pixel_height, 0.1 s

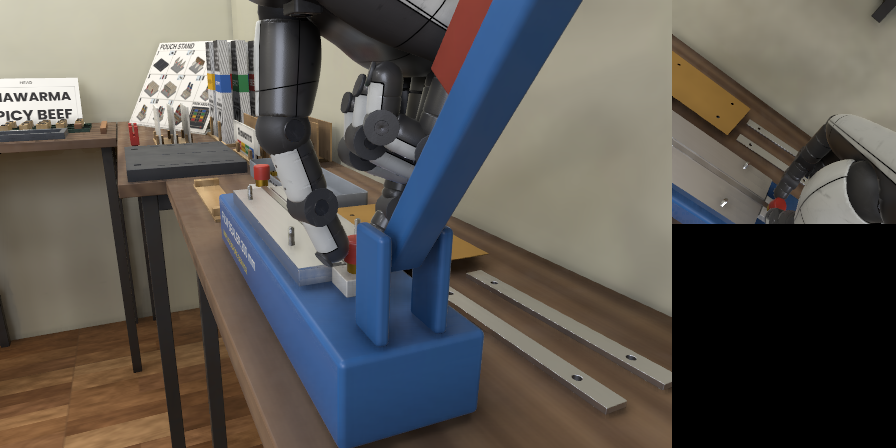R 13 105 311, 1 100 0, 93 0 37, 2, tips 22 51 176, 23 84 177, 9 64 89, -14 61 80, -32 59 72. Base. Camera 205, 0 31 95, 100 0 0

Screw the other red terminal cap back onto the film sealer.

R354241092500500501498t502517494i502485495m500500500r500500500l501500500 B500500500
